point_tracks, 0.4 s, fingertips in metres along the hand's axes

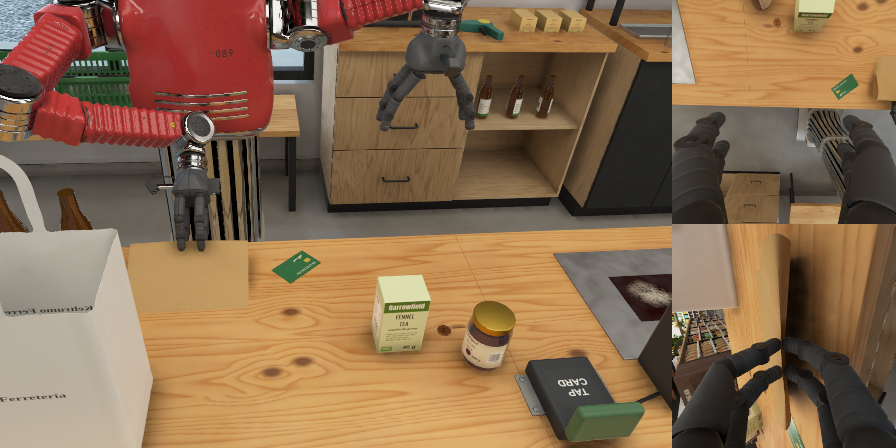R -278 41 1068, 7 96 -26, -11 27 96, 0, tips 19 -10 145, 18 6 146, -18 6 147, -18 -9 146. L 154 -182 954, -5 79 61, -99 3 -13, 126, tips 18 74 147, 18 -74 147, -18 -74 147, -18 74 147. Camera 730, 5 -80 -60
0: (191.2, 185.6, 1.099)
1: (190.4, 243.2, 1.058)
2: (191.8, 245.6, 1.077)
3 thumb: (0.019, -0.010, 0.145)
4 index: (0.018, 0.006, 0.146)
5 middle: (-0.018, 0.006, 0.147)
6 ring: (-0.018, -0.009, 0.146)
10: (435.6, 48.7, 0.882)
11: (382.9, 117.7, 0.945)
12: (465.2, 116.9, 0.963)
13 thumb: (0.018, 0.074, 0.147)
14 index: (0.018, -0.074, 0.147)
15 middle: (-0.018, -0.074, 0.147)
16 ring: (-0.018, 0.074, 0.147)

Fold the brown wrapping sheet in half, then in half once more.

0: (191.3, 187.1, 1.103)
1: (190.4, 244.7, 1.063)
2: (191.8, 247.0, 1.082)
3 thumb: (0.019, -0.003, 0.142)
4 index: (0.018, -0.007, 0.141)
5 middle: (-0.018, -0.009, 0.140)
6 ring: (-0.018, 0.004, 0.141)
10: (435.5, 48.2, 0.882)
11: (382.8, 117.3, 0.945)
12: (465.1, 116.5, 0.963)
